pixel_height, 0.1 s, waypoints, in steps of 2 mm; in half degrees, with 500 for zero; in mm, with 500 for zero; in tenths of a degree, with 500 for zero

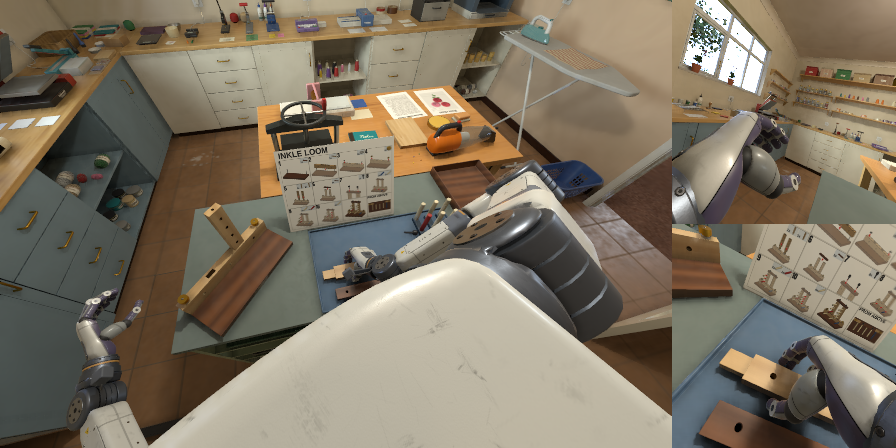R 50 721 308, -26 97 -6, -21 0 98, 52, tips 15 14 124, 23 80 125, 6 81 126, -10 40 66, -21 39 60. L -553 605 174, 12 31 94, 79 55 -28, 46, tips 15 -16 124, 20 -77 125, 4 -77 125, -13 -78 121, -28 -80 109. Base. Camera 1611, 0 83 56, 100 0 0

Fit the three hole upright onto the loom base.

R350269442500501500502t500498500i500499500m500500500r500500500l500500500 L124298503499500499501t500500500i500499500m500500500r500500500l500500501 B500500500
